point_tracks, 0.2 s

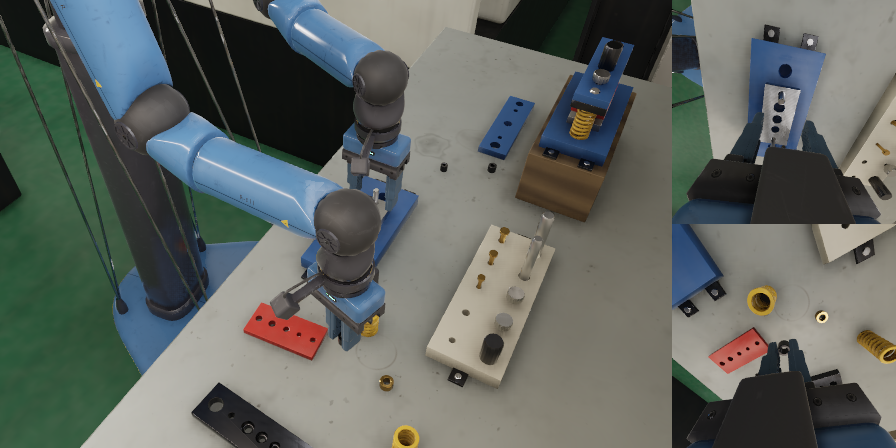R 12 151 839, 0 69 73, 69 52 -49, 16. L 62 -50 1007, 0 69 73, 87 36 -34, 56. Base. Camera 789, 0 -69 -73
0: (344.8, 278.6, 0.751)
1: (334.4, 324.6, 0.847)
2: (352.7, 340.6, 0.830)
10: (376.1, 135.6, 0.920)
11: (393.1, 200.7, 0.995)
12: (352.4, 185.1, 1.020)
base: (0.000, 0.000, 0.000)

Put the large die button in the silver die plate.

0: (350.3, 238.9, 0.764)
1: (341.2, 289.9, 0.859)
2: (355.9, 301.7, 0.845)
10: (402.1, 118.9, 0.931)
11: (410.9, 182.2, 1.010)
12: (381.8, 171.5, 1.028)
